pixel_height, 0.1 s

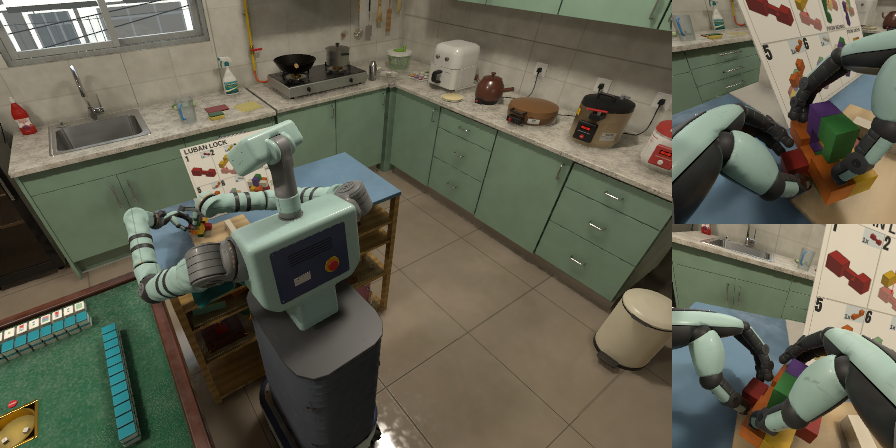R -551 850 1105, -50 87 -1, -15 -8 99, 58, tips 13 4 105, 18 74 105, 3 75 106. L -576 879 1106, 70 71 6, 10 -1 -99, 33, tips 13 -16 104, 18 -62 105, 4 -61 105. Base. Camera 927, -1 62 78, 100 1 0

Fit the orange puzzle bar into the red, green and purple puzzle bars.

R194220075500500500501t498500500i500500500m501500500 L189225047501500499501t500500500i500499500m500500500 B500500500
